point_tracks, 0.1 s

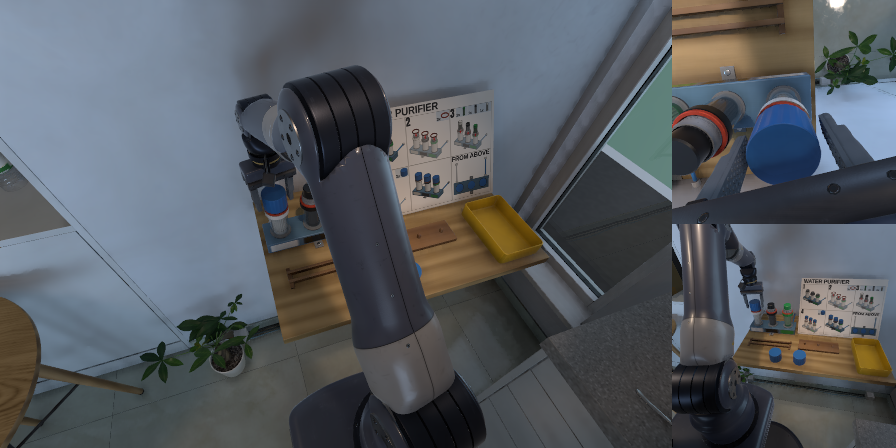R -148 -59 787, 0 65 76, -87 37 -32, 70. Base. Head -17 50. Camera 719, 0 -65 -76
0: (265.5, 158.9, 0.695)
1: (290.6, 192.2, 0.801)
2: (255.7, 205.3, 0.772)
base: (0.000, 0.000, 0.000)
head: (-0.301, 0.868)

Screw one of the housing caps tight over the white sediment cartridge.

0: (265.5, 158.7, 0.696)
1: (285.9, 187.7, 0.811)
2: (260.4, 209.7, 0.763)
